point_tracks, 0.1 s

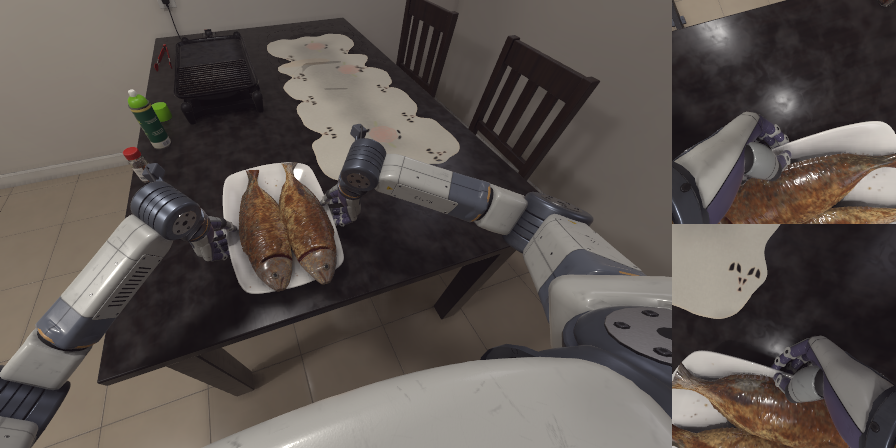R -30 -48 690, -76 21 61, 65 30 70, 0, tips 21 47 121, 30 59 126, 5 59 126, -13 59 122, -26 61 110. L -241 13 639, 49 -10 87, 65 -62 -44, 0, tips 16 -47 120, 22 -59 125, 3 -59 125, -13 -59 122, -29 -60 110. Camera 573, 0 -62 -79
0: (362.2, 190.7, 0.616)
1: (320.3, 202.7, 0.683)
2: (325.7, 205.4, 0.697)
3: (0.021, 0.047, 0.121)
4: (0.030, 0.059, 0.126)
5: (0.005, 0.059, 0.126)
6: (-0.013, 0.059, 0.122)
7: (-0.026, 0.061, 0.110)
10: (181.9, 235.8, 0.535)
11: (234.0, 225.9, 0.635)
12: (229.8, 231.1, 0.643)
13: (0.016, -0.047, 0.120)
14: (0.022, -0.059, 0.125)
15: (0.003, -0.059, 0.125)
16: (-0.013, -0.059, 0.122)
17: (-0.029, -0.060, 0.110)

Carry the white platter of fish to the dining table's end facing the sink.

0: (362.6, 198.5, 0.623)
1: (320.7, 209.4, 0.688)
2: (325.9, 212.0, 0.702)
3: (0.020, 0.072, 0.107)
4: (0.020, 0.038, 0.117)
5: (0.005, 0.048, 0.120)
6: (-0.012, 0.053, 0.120)
7: (-0.027, 0.058, 0.109)
10: (189.8, 243.4, 0.544)
11: (240.3, 232.5, 0.643)
12: (236.2, 237.6, 0.652)
13: (0.014, -0.066, 0.110)
14: (0.020, -0.039, 0.117)
15: (0.004, -0.046, 0.119)
16: (-0.012, -0.052, 0.120)
17: (-0.026, -0.053, 0.108)
